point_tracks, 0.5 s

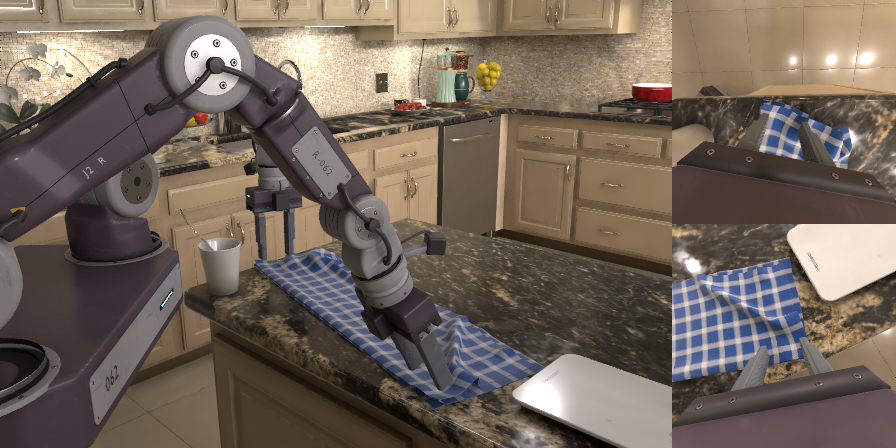R 126 198 876, 40 79 46, 50 23 -83, 52. L -130 59 1384, 1 96 27, 87 -14 47, 51. Camera 480, -3 -96 -28
0: (395.6, 303.7, 0.820)
1: (411.0, 356.8, 0.906)
2: (443.8, 379.0, 0.846)
10: (273.0, 196.4, 1.352)
11: (289.7, 247.7, 1.401)
12: (259.8, 252.9, 1.367)

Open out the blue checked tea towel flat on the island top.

0: (394.7, 319.9, 0.826)
1: (412.6, 372.6, 0.908)
2: (440.4, 392.2, 0.856)
10: (273.0, 206.6, 1.357)
11: (287.7, 257.6, 1.404)
12: (262.5, 262.5, 1.375)
